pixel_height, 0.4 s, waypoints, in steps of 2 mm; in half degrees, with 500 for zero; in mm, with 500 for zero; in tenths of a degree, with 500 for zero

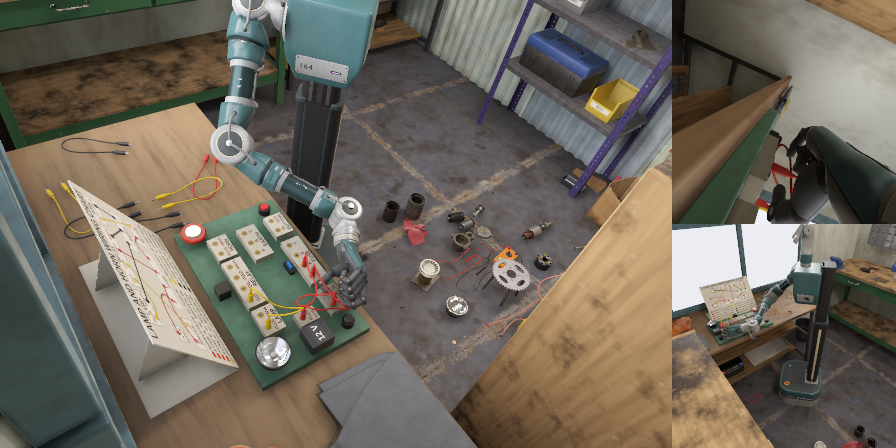R 125 946 617, -55 26 -79, 81 -6 -59, 26, tips 16 19 107, 16 75 107, 7 44 74, -10 41 65, -21 39 60. Base. Camera 1791, 10 74 67, 99 -14 0

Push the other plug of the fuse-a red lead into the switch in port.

R332302423501500499494t500503500i500495500m500500499r500500499l500500500 B500500499
